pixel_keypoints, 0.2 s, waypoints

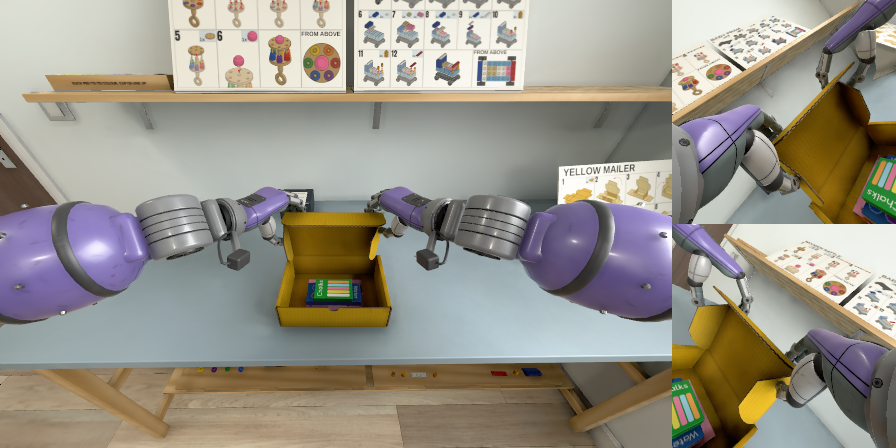R 93 5 480, -21 43 88, -47 -84 29, 25, tips 15 38 120, 20 84 128, 4 72 123, -13 86 122. L -100 5 481, 21 43 88, -47 83 -29, 57, tips 14 -11 124, 21 -89 125, 4 -78 125, -13 -79 122. Base. Head 0 36. Camera 479, 0 -81 -58

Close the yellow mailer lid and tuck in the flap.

R569458502544510508538494496t502507498i500488498m500492500r500493500 L425458500447515510458488491t503474496i499516499m500507498r500500500
